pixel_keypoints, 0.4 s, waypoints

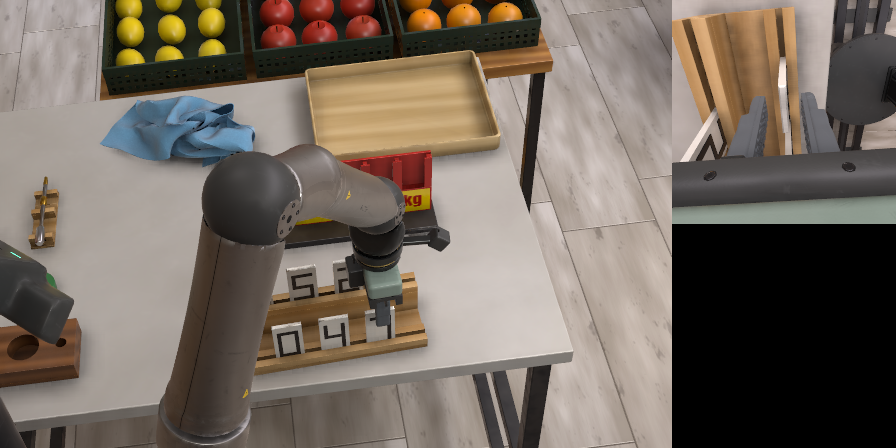R 65 125 1595, 6 67 74, 17 72 -67, 28. Camera 1356, -6 -68 -74

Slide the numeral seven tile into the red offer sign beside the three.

R541546500542617494544632506
